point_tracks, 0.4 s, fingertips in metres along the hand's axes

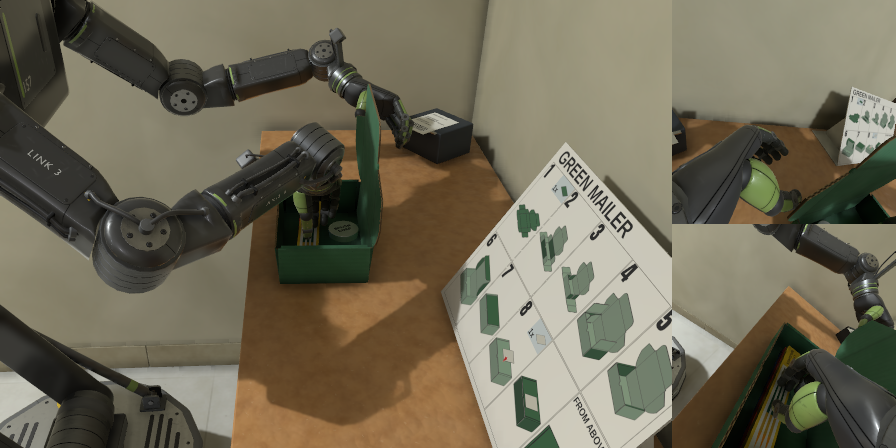R -48 6 1080, -2 85 53, -1 -53 85, 20, tips 16 32 123, 21 67 125, 4 68 125, -13 70 122, -27 72 109. L 90 -166 1186, 3 90 -44, -100 1 -6, 51, tips 14 -14 125, 21 -80 126, 4 -81 125, -12 -81 121, -27 -83 109. Base. Camera 1422, 2 -85 -52
0: (306.5, 164.2, 1.016)
1: (306.7, 232.7, 1.064)
2: (307.2, 220.2, 1.097)
3 thumb: (0.016, 0.032, 0.123)
4 index: (0.021, 0.067, 0.125)
5 middle: (0.004, 0.068, 0.125)
6 ring: (-0.013, 0.070, 0.122)
7 little: (-0.027, 0.072, 0.109)
10: (378.4, 84.7, 1.238)
11: (363.7, 135.3, 1.184)
12: (400.9, 135.3, 1.188)
13 thumb: (0.014, -0.014, 0.125)
14 index: (0.021, -0.080, 0.126)
15 middle: (0.004, -0.081, 0.125)
16 ring: (-0.012, -0.081, 0.121)
17 little: (-0.027, -0.083, 0.109)
base: (0.000, 0.000, 0.000)

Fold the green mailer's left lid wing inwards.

0: (306.4, 169.0, 1.018)
1: (306.4, 240.2, 1.057)
2: (307.2, 222.7, 1.105)
3 thumb: (0.014, 0.020, 0.124)
4 index: (0.021, 0.073, 0.126)
5 middle: (0.004, 0.070, 0.125)
10: (359.3, 85.0, 1.231)
11: (346.4, 137.5, 1.178)
12: (384.8, 133.9, 1.178)
13 thumb: (0.015, -0.013, 0.124)
15 middle: (0.004, -0.080, 0.125)
17 little: (-0.028, -0.084, 0.109)
